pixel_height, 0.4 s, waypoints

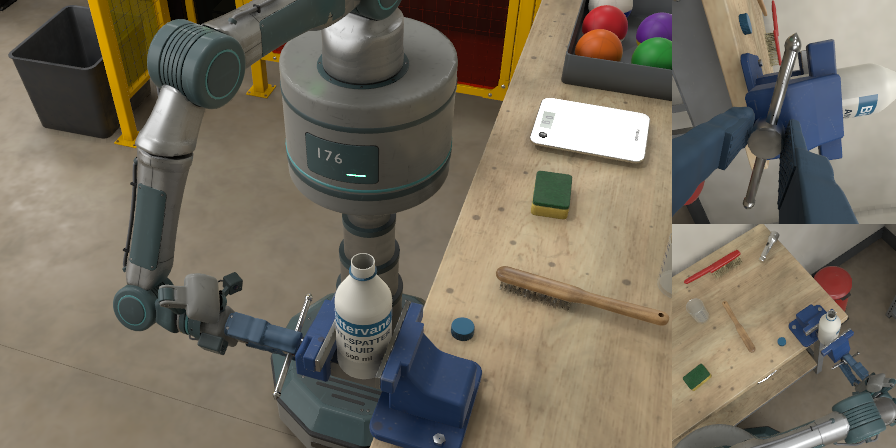R -93 920 752, 94 0 -35, -16 -89 -42, 29. Camera 980, -2 67 74, 100 3 0

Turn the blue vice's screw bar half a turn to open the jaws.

R289349050588501467471
